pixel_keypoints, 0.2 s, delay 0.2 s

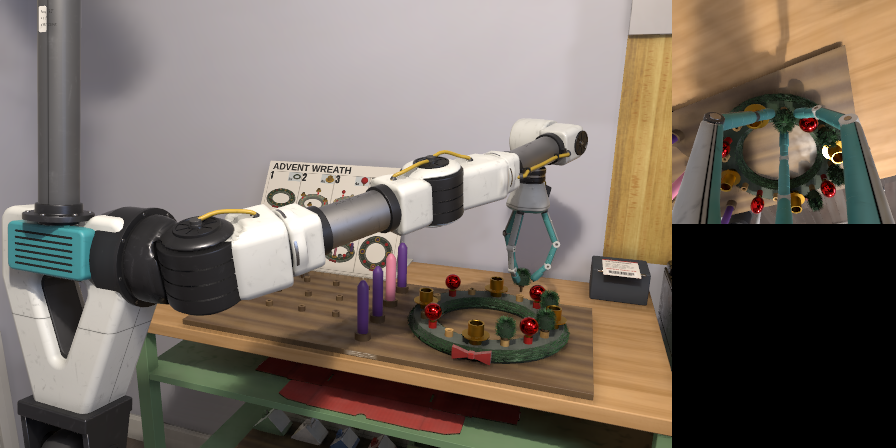R 397 109 1257, 0 97 25, 31 24 -92, 33, tips 0 -22 198, 20 12 199, -20 12 198. Base. Camera 1371, -1 -97 -25

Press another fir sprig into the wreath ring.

R688495499678571494689580505t500513496i478489492m524487491 B500500500
